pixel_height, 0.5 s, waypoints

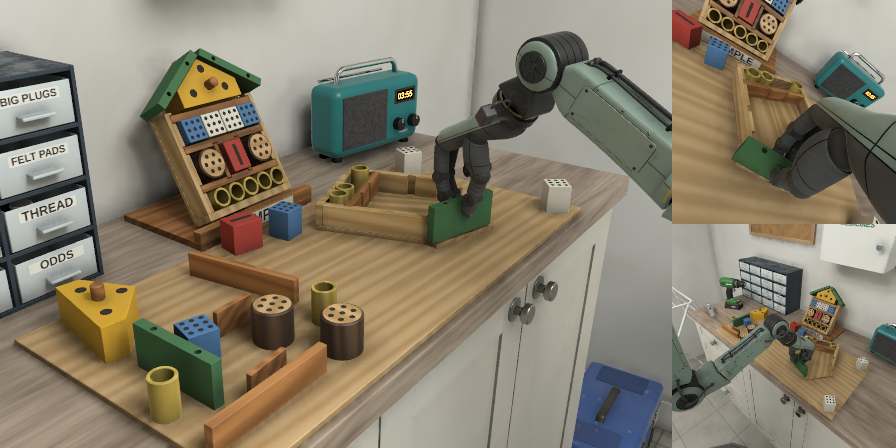R 190 401 997, 0 100 0, -55 0 84, 9, tips 20 40 149, 32 67 150, 9 69 150, -14 51 67. Base. Camera 469, 0 40 92, 100 0 0

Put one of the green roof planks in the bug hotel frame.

R459205063500500500502t500499500i500501500m498501500r500500500
